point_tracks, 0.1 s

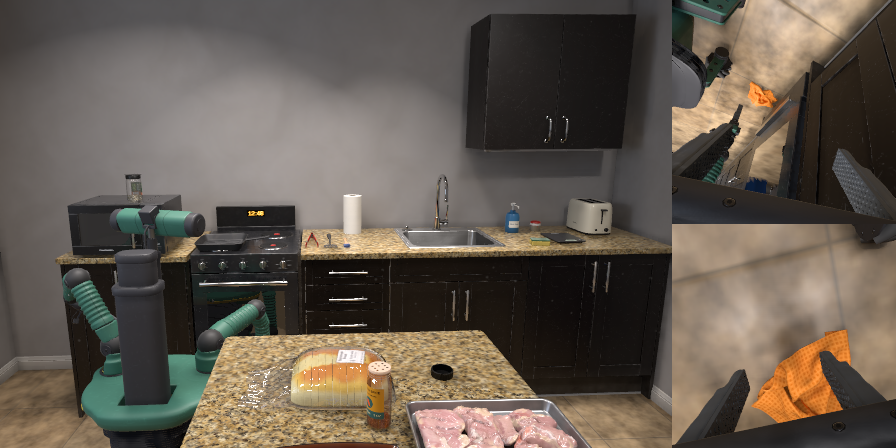R -352 940 2454, 0 98 19, -100 1 -5, 77. L -1057 506 2335, 65 65 38, -36 -18 92, 110. Base. Camera 1544, -1 -98 -20
0: (265.2, 385.8, 2.430)
1: (275.6, 407.0, 2.456)
2: (256.4, 407.6, 2.451)
10: (96.4, 312.9, 2.289)
11: (118.0, 322.3, 2.395)
12: (116.5, 332.4, 2.276)
base: (0.000, 0.000, 0.000)

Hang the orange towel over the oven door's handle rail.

0: (264.5, 386.4, 2.433)
1: (274.5, 407.9, 2.456)
2: (256.0, 408.1, 2.455)
10: (96.5, 313.0, 2.290)
11: (118.0, 322.5, 2.395)
12: (116.5, 332.6, 2.276)
